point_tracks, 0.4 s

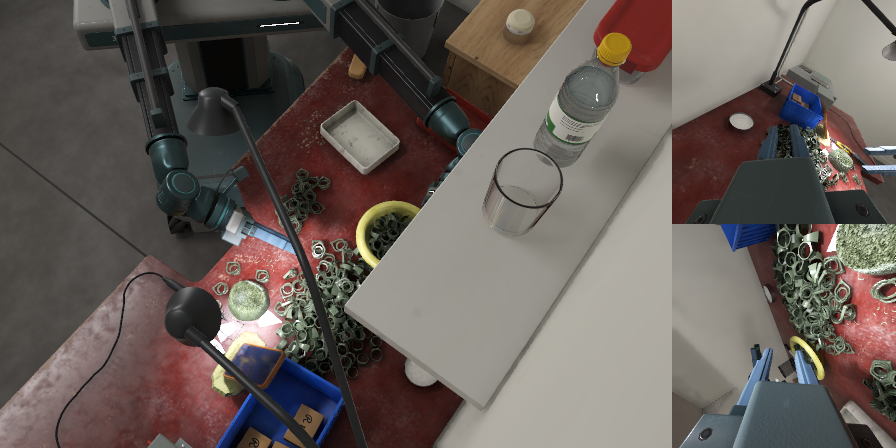R -77 44 1375, 86 42 28, -22 -20 96, 32. L 153 73 1342, -44 89 -11, -80 -45 -39, 18. Camera 1399, 3 -43 -90
0: (236.2, 219.6, 1.340)
1: (296.1, 249.6, 1.349)
2: (291.5, 243.2, 1.400)
10: (446.2, 204.7, 1.355)
11: (410.3, 258.3, 1.335)
12: (425.9, 267.0, 1.350)

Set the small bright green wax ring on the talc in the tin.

0: (226.5, 227.3, 1.338)
1: (284.5, 261.1, 1.347)
2: (278.7, 257.1, 1.398)
10: (456.7, 246.9, 1.328)
11: (419.8, 302.6, 1.322)
12: (437.3, 311.0, 1.326)
